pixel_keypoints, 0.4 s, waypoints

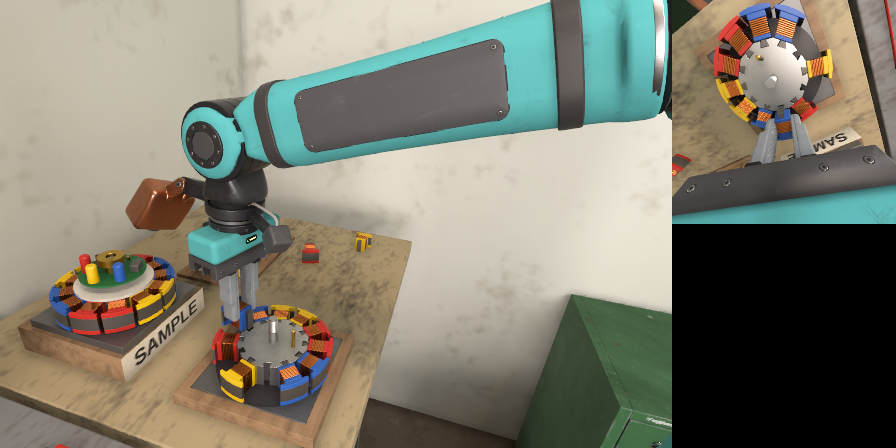R -128 108 522, -6 91 41, -54 32 -78, 20. Base. Camera 408, 6 -91 -42

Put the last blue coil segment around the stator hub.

R400502504410617489399628519 B500500500
